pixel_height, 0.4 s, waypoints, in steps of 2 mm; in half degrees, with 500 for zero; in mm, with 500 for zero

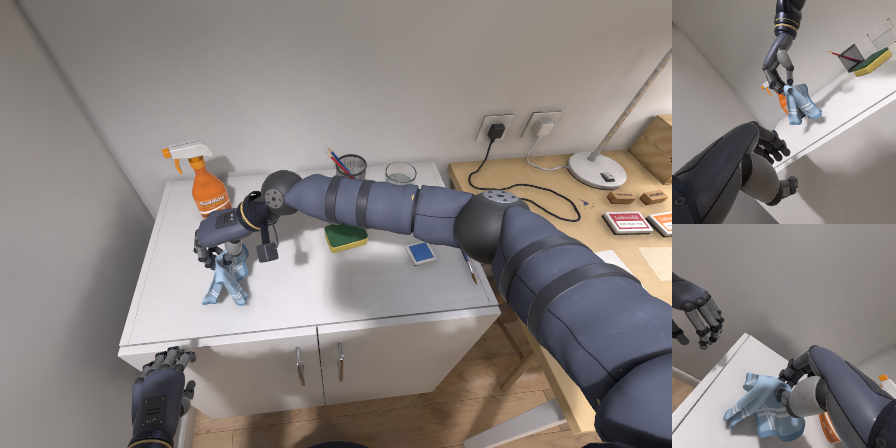R -225 558 359, -21 98 -1, -97 -21 -6, 0, tips 16 44 122, 21 58 125, 4 57 125, -12 52 121, -28 54 110. L -267 648 180, -9 83 55, 14 56 -82, 31, tips 15 -24 124, 21 -70 125, 4 -70 125, -13 -70 121, -28 -72 109. Camera 1444, 0 77 63, 100 0 0

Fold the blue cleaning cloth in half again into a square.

R233266435498500525501t501511496i499491497m500496498r500500500l500500500 L189372398t500500500i500500500m500500500r500500500l500500500
